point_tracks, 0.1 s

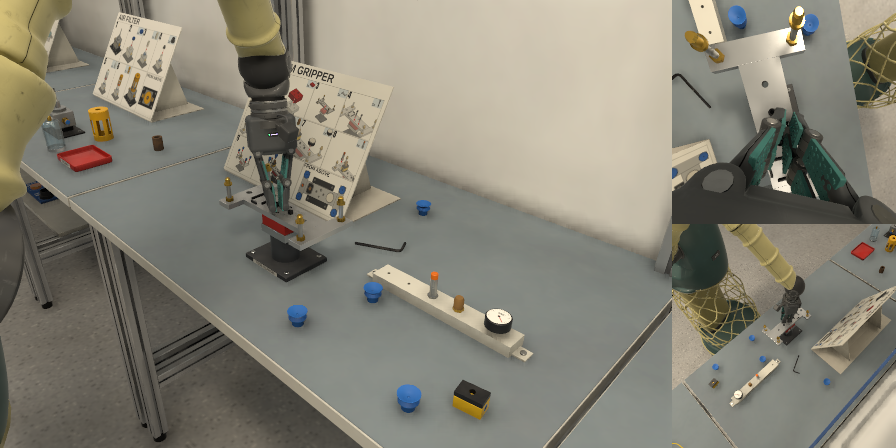R -105 -45 1007, 5 95 30, -97 12 -21, 8. Camera 576, -1 -87 -48
0: (270.0, 129.9, 0.971)
1: (283.9, 196.9, 1.010)
2: (268.0, 198.7, 1.004)

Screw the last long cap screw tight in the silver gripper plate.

0: (269.7, 129.8, 0.971)
1: (288.3, 196.0, 1.012)
2: (264.3, 199.2, 1.001)
